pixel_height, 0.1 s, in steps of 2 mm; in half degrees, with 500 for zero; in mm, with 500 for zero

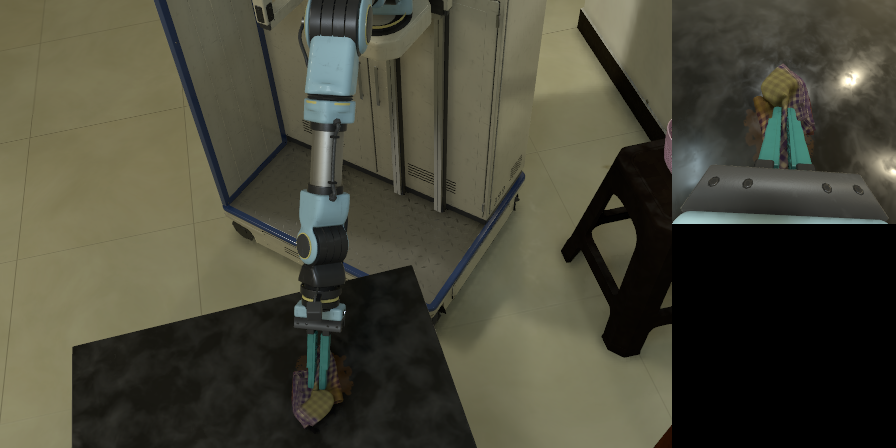R -151 1181 612, -11 76 -64, -98 0 17, 7. Camera 1950, -8 77 63, 99 10 0

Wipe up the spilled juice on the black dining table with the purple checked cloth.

R289373381501500500499
